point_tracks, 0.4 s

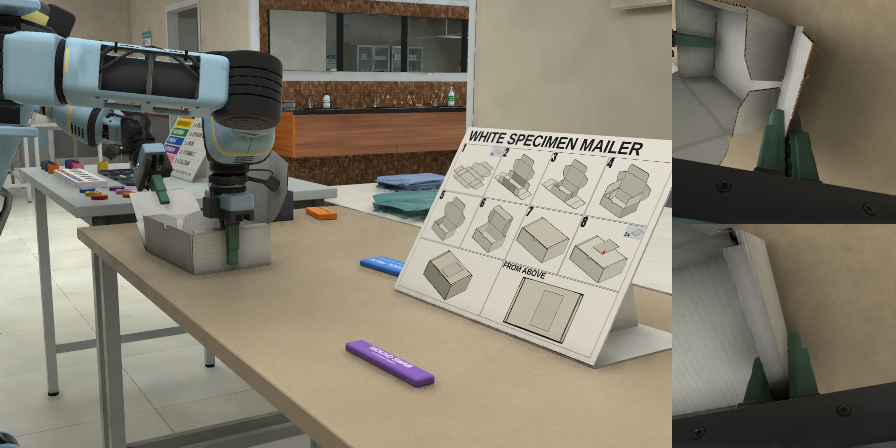R -194 60 1419, 0 98 17, 55 14 -82, 9. L -376 -50 1683, 41 78 -48, -38 62 69, 2. Base. Camera 331, 0 -98 -17
0: (227.5, 191.0, 1.398)
1: (225.8, 254.5, 1.431)
2: (232.6, 257.3, 1.408)
10: (146.0, 159.2, 1.740)
11: (161.1, 203.1, 1.690)
12: (163.4, 196.6, 1.675)
base: (0.000, 0.000, 0.000)

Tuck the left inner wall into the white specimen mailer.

0: (227.5, 194.4, 1.400)
1: (225.6, 257.9, 1.431)
2: (232.0, 260.6, 1.409)
10: (147.6, 155.8, 1.733)
11: (161.9, 201.7, 1.689)
12: (164.2, 196.2, 1.674)
